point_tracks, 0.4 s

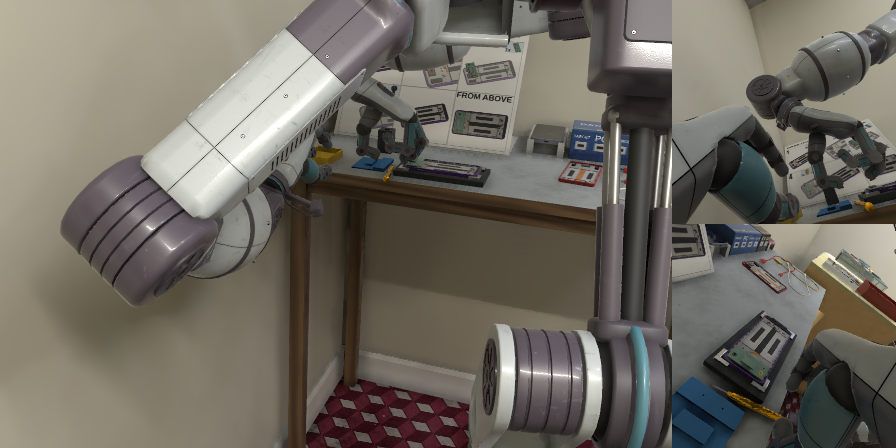R 106 -124 1413, -4 93 36, 96 13 -24, 22, tips 24 28 133, 25 87 135, 9 54 93. L -22 -127 1333, 43 5 90, 1 100 -6, 12, tips 22 -35 154, 23 -82 155, 9 -54 92. Base. Camera 1254, 3 -93 -37
0: (392.2, 100.5, 1.369)
1: (377.9, 159.3, 1.418)
2: (398.7, 161.6, 1.408)
3: (0.024, 0.028, 0.133)
4: (0.025, 0.087, 0.135)
5: (0.009, 0.054, 0.093)
10: (292.9, 146.0, 1.225)
11: (323.5, 164.0, 1.332)
12: (323.4, 146.9, 1.334)
13: (0.022, -0.035, 0.154)
14: (0.023, -0.082, 0.155)
15: (0.009, -0.054, 0.092)
base: (0.000, 0.000, 0.000)

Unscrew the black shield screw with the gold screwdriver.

0: (391.5, 108.5, 1.374)
1: (379.6, 167.1, 1.421)
2: (395.7, 168.9, 1.414)
3: (0.024, 0.034, 0.133)
4: (0.026, 0.080, 0.135)
10: (292.8, 146.0, 1.225)
11: (323.5, 164.2, 1.332)
12: (323.3, 146.8, 1.334)
15: (0.009, -0.054, 0.093)
